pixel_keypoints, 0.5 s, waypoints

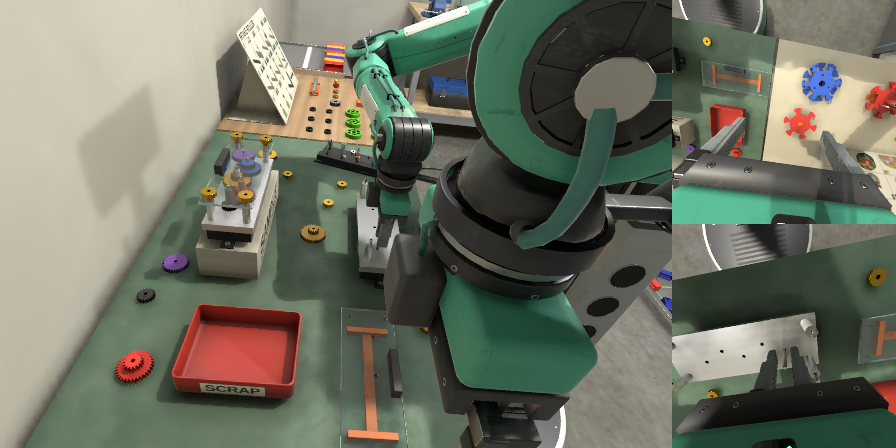R 91 24 759, -11 78 62, -1 62 -78, 20. L 62 105 253, -10 78 62, -2 62 -78, 110. Base. Camera 552, 10 -78 -62

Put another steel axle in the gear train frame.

R560414471 L658538501614887500579622500 B500500500
